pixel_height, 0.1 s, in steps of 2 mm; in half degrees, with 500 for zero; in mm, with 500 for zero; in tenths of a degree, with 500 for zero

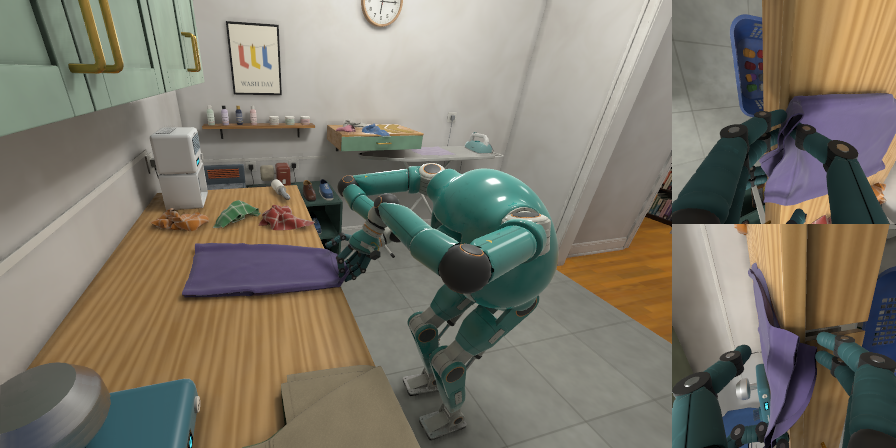R 8 546 865, -93 28 -24, 27 96 7, 72, tips 0 -46 146, 12 44 147, -12 44 147. L 44 528 736, -45 88 -12, -85 -47 -23, 0, tips 0 10 146, 12 -5 148, -12 -4 147. Base. Camera 1433, 1 44 90, 100 -3 0

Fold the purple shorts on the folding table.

R333255443499500503501t500500500i500500500m500500500 L344273453500500500500t500470482i500525486m500521488 B500500500
